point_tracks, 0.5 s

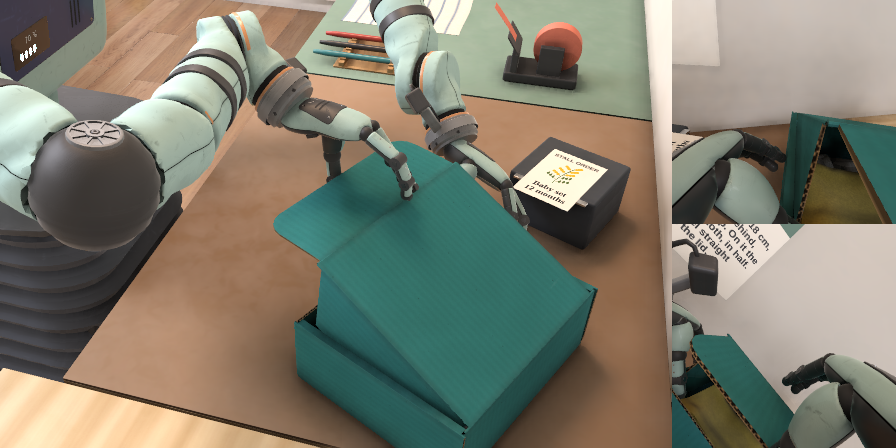R 37 -38 791, 36 85 39, 76 -3 -65, 81, tips 13 -9 104, 18 86 105, 3 87 105. L 160 13 877, -26 95 -15, -96 -23 17, 78, tips 13 6 104, 18 -84 105, 3 -84 105. Base. Camera 642, 0 -78 -63
0: (328.8, 82.2, 0.744)
1: (333.9, 190.0, 0.823)
2: (410.0, 184.2, 0.758)
3: (0.013, -0.009, 0.104)
4: (0.018, 0.086, 0.105)
5: (0.003, 0.087, 0.105)
10: (495.4, 137.8, 0.896)
11: (430.9, 224.3, 0.885)
12: (514.1, 244.1, 0.868)
13: (0.013, 0.006, 0.104)
14: (0.018, -0.084, 0.105)
15: (0.003, -0.084, 0.105)
base: (0.000, 0.000, 0.000)

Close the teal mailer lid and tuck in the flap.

0: (323.2, 88.6, 0.749)
1: (338.8, 197.5, 0.823)
2: (413.6, 182.0, 0.758)
3: (0.013, -0.008, 0.104)
4: (0.018, 0.088, 0.105)
5: (0.003, 0.088, 0.105)
10: (495.5, 137.7, 0.895)
11: (431.1, 224.3, 0.885)
12: (514.0, 244.0, 0.868)
15: (0.003, -0.085, 0.105)
